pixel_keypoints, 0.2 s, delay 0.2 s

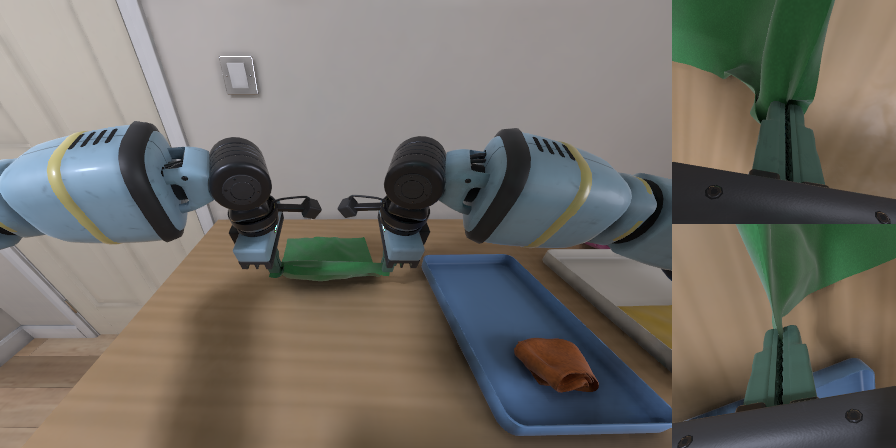R 100 78 435, 0 68 73, 0 -73 68, 2. L -119 79 434, 1 68 73, -1 73 -68, 2. Base. Head 0 32. Camera 1175, 0 -85 -53

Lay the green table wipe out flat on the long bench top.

R564536471554614446551593462 L420541474434612459436600454 B500500500
